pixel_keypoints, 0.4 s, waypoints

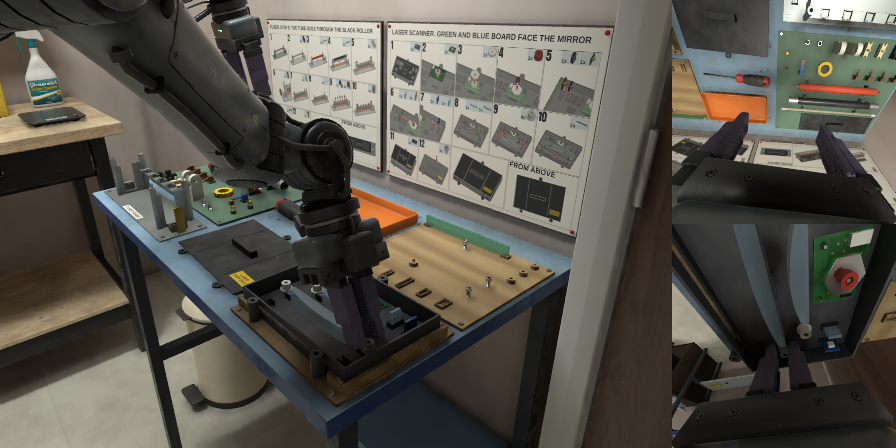R 32 123 576, 27 96 10, 78 -28 55, 17. L -159 -255 935, 20 85 50, -53 -34 78, 94. Base. Camera 385, -3 -91 -41

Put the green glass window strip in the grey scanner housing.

R504470493519628497543611497 L395194500
